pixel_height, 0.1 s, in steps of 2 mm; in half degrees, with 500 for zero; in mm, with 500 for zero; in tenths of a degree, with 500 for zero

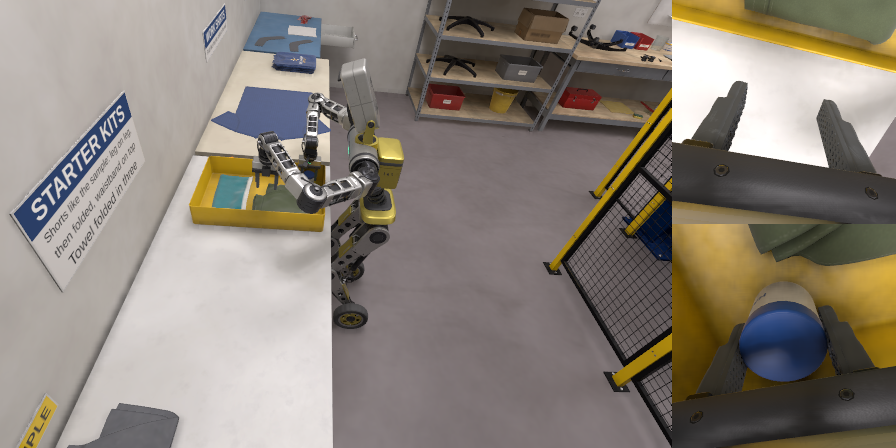R -19 1155 1558, -1 100 1, -100 -1 -1, 57. L -181 947 1200, -5 100 0, 100 5 1, 60. Base. Camera 2010, 7 68 73, 99 -11 0

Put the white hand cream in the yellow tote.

R308177426500500499494 L266184531 B500500500
